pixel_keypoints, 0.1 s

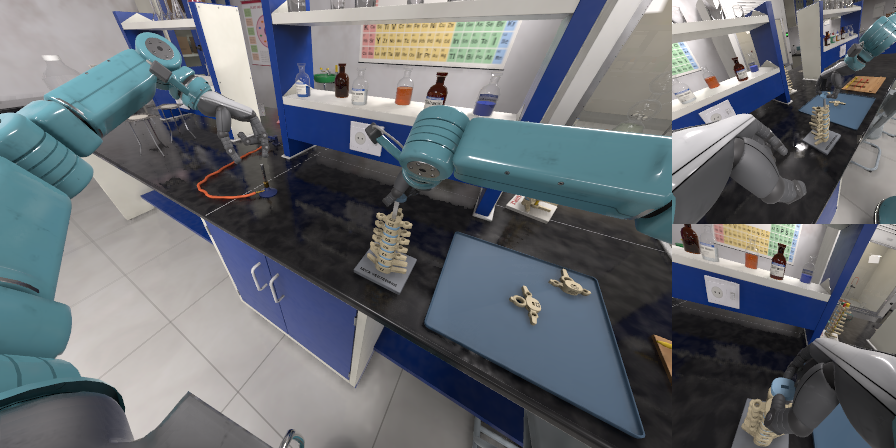R 134 -56 496, -30 48 82, 77 -39 51, 15, tips 17 25 107, 17 66 108, 6 44 66. L -192 -156 503, 25 93 26, -85 34 -40, 29, tips 15 -17 125, 15 -77 126, 6 -43 74. Base. Head 23 40. Camera 526, 0 -77 -64

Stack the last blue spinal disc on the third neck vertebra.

R593408510554468511563461504t500501499i501496498m500499499 L395309500401399497426392503t500500500i500501500m500500500 B500500500
